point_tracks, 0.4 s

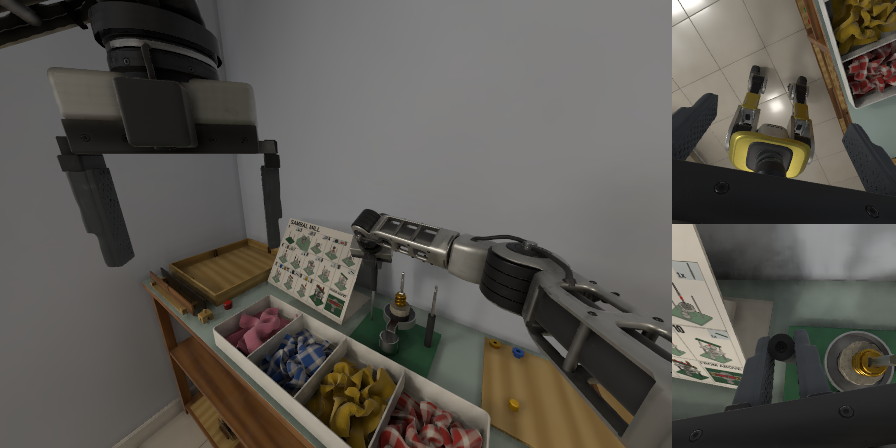R 120 123 689, 22 58 79, 94 10 -33, 19. L -118 15 198, 0 95 30, 96 -9 28, 110. Base. Camera 1389, 0 -95 -30
0: (370.3, 243.4, 0.595)
1: (367.7, 262.1, 0.696)
2: (380.2, 264.2, 0.683)
10: (171.2, 84.6, 0.162)
11: (276.8, 232.2, 0.216)
12: (109.9, 248.4, 0.179)
base: (0.000, 0.000, 0.000)

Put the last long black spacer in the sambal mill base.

0: (368.9, 269.7, 0.618)
1: (369.4, 284.6, 0.716)
2: (375.7, 285.9, 0.709)
10: (171.2, 84.8, 0.162)
11: (276.7, 232.3, 0.216)
12: (109.9, 248.5, 0.180)
